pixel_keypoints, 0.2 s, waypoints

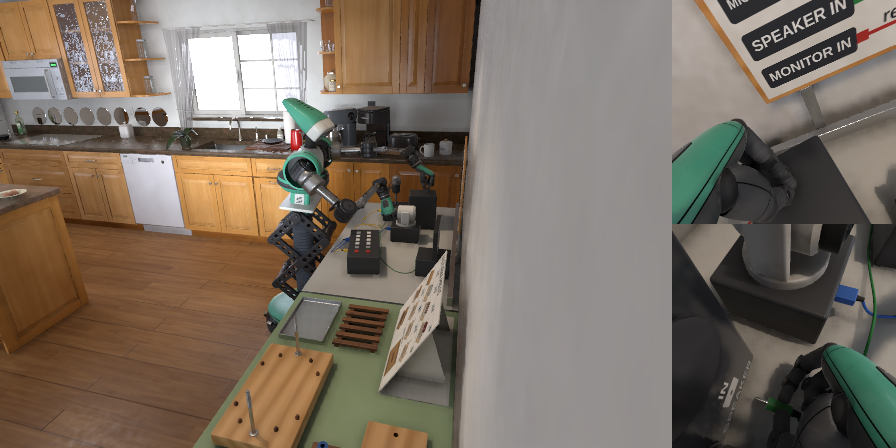R 341 -28 2286, 57 62 55, -17 74 -66, 1, tips 18 34 107, 20 55 109, 6 45 62, -10 43 56, -22 42 51. L 479 -178 2200, 0 98 18, -99 -3 15, 0, tips 11 -42 124, 17 -50 125, 6 -44 67, -10 -41 60, -21 -40 54. Base. Camera 899, -3 -92 -38

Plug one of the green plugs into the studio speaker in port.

R550470500561490499561492502t501508496i499492495m500500500r500500500l500500500 L590416501587450501591450501t507473488i505527486m500499498r500499498l500499498 B500500500
